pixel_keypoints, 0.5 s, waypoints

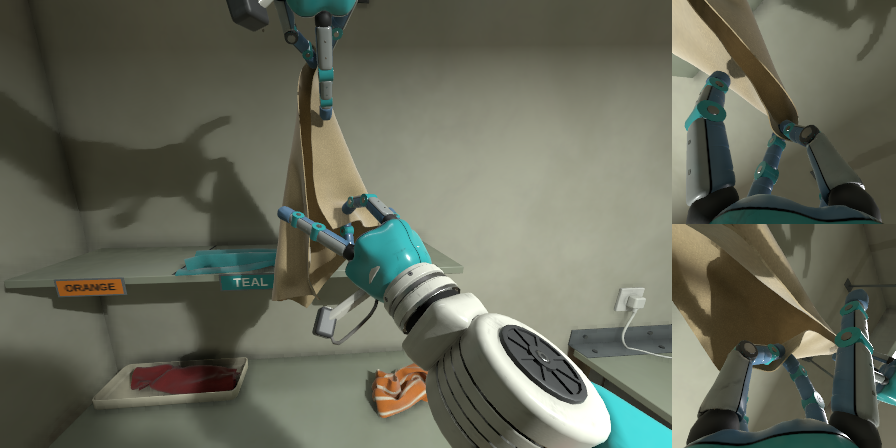R 14 -14 295, -42 -55 72, 26 -83 -49, 0, tips 0 -8 120, 82 0 119, 0 5 118, -76 0 122. L -24 -212 284, -9 14 99, -98 14 -11, 0, tips 0 3 124, 75 0 122, 0 -4 127, -75 0 122. Base. Head 0 12. Camera 1327, 0 -98 -21

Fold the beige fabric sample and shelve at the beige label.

R644525618548464506554443509t500521484i501500498m500473475r500500500 L476093512480248512495240507t500469473i501500499m500548455r500500500 B500500500 E500501
